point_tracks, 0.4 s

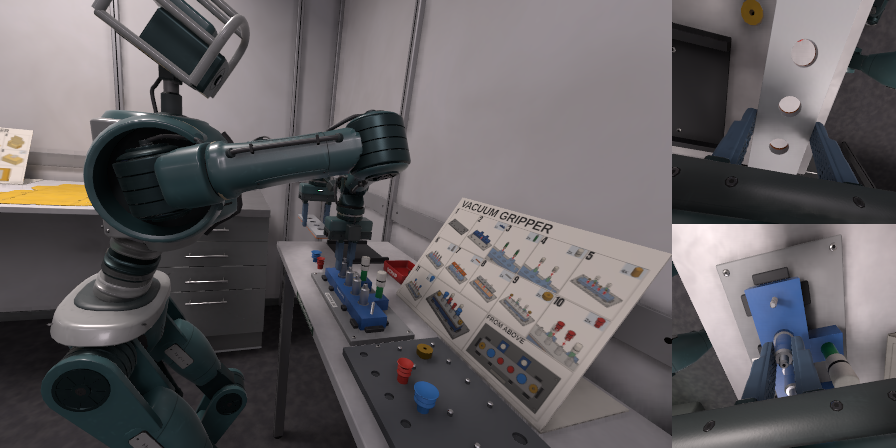R 20 103 803, -11 97 23, 94 2 34, 17. L -67 -4 1002, -11 96 24, -95 -3 -32, 56. Base. Camera 345, 10 -97 -24
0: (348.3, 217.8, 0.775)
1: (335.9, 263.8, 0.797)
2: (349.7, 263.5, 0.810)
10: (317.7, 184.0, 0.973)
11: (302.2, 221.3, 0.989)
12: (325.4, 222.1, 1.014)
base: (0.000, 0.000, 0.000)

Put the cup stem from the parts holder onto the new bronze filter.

0: (348.3, 219.6, 0.776)
1: (337.6, 265.5, 0.800)
2: (348.1, 265.2, 0.810)
10: (317.7, 183.6, 0.973)
11: (303.2, 221.0, 0.990)
12: (324.5, 221.7, 1.012)
